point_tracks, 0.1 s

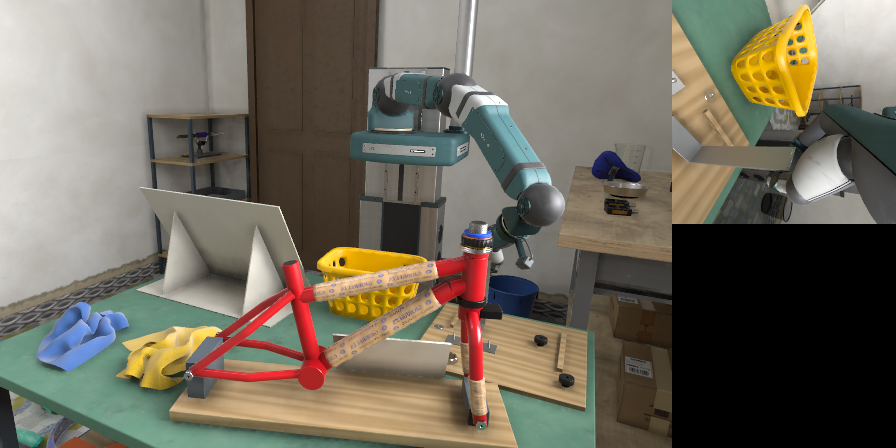R 323 99 1038, 32 67 67, -82 -15 55, 0, tips 15 40 123, 17 51 124, 7 45 62. Base. Camera 1234, 2 -97 -26
0: (478.9, 232.4, 0.958)
1: (490.2, 270.1, 1.033)
2: (481.0, 268.2, 1.044)
3: (0.015, 0.040, 0.123)
4: (0.017, 0.051, 0.124)
5: (0.007, 0.045, 0.062)
base: (0.000, 0.000, 0.000)

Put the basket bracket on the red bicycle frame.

0: (478.6, 229.9, 0.954)
1: (490.3, 268.0, 1.028)
2: (481.0, 266.1, 1.039)
3: (0.017, 0.048, 0.120)
4: (0.018, 0.044, 0.121)
5: (0.007, 0.045, 0.063)
